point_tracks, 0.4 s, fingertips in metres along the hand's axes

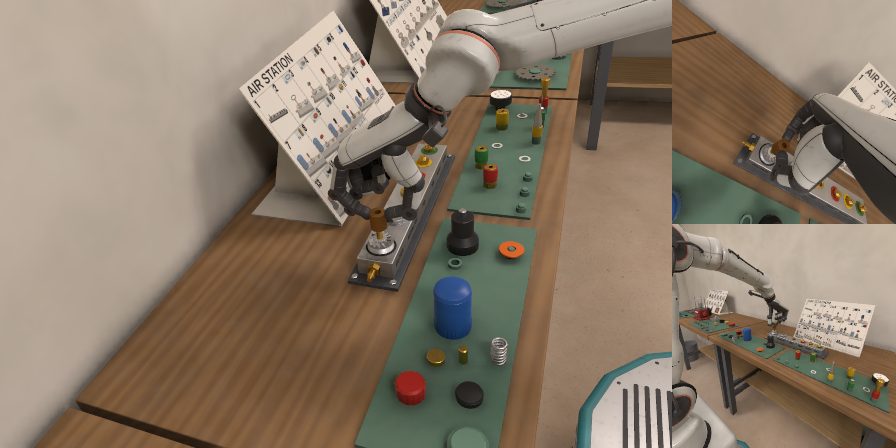R 66 -8 875, 13 80 58, -92 -12 37, 9, tips 25 44 154, 26 85 156, 9 64 89, -14 61 79, -31 60 72. Base. Camera 598, -13 -80 -58
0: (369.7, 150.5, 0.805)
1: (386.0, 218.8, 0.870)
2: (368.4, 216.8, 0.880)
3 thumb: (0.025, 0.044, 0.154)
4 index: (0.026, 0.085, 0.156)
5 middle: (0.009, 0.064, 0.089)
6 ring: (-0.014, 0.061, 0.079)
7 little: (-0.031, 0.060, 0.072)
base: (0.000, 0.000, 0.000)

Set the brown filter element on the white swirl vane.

0: (370.9, 161.2, 0.815)
1: (384.1, 227.6, 0.881)
2: (372.1, 226.1, 0.889)
3 thumb: (0.025, 0.048, 0.153)
4 index: (0.026, 0.080, 0.154)
